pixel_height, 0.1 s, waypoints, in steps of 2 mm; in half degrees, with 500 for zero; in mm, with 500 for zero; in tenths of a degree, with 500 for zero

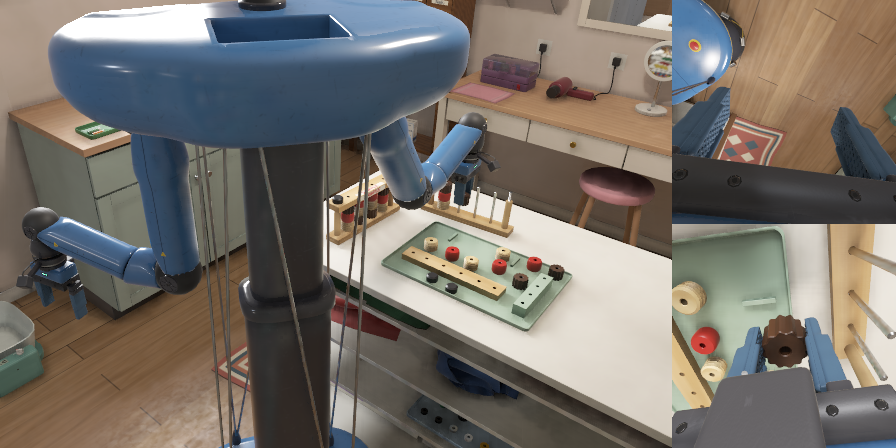R 386 841 1548, 0 100 -1, 58 1 81, 39. L -623 904 1103, 0 100 0, -90 0 43, 94. Base. Camera 1768, 1 52 86, 100 -2 0

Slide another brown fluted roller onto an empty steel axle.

R456184475500500500490 L063305432 B500501500
